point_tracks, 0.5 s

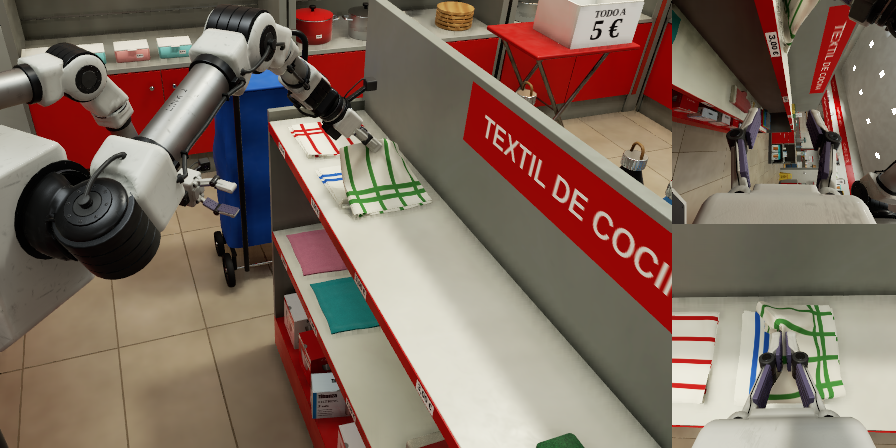R 84 -181 1403, 63 43 64, 37 56 -74, 4. L -234 -54 1386, 93 27 -23, 3 -72 -70, 60. Camera 1686, 3 -81 -59
0: (338.9, 114.0, 1.327)
1: (370.0, 140.6, 1.412)
2: (374.4, 145.5, 1.395)
10: (183.0, 185.1, 1.414)
11: (228.6, 185.3, 1.358)
12: (231.6, 212.0, 1.414)

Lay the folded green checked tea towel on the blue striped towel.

0: (335.1, 111.8, 1.348)
1: (366.1, 138.0, 1.434)
2: (370.5, 143.0, 1.416)
10: (183.0, 185.1, 1.414)
11: (228.7, 185.4, 1.358)
12: (231.6, 212.0, 1.414)
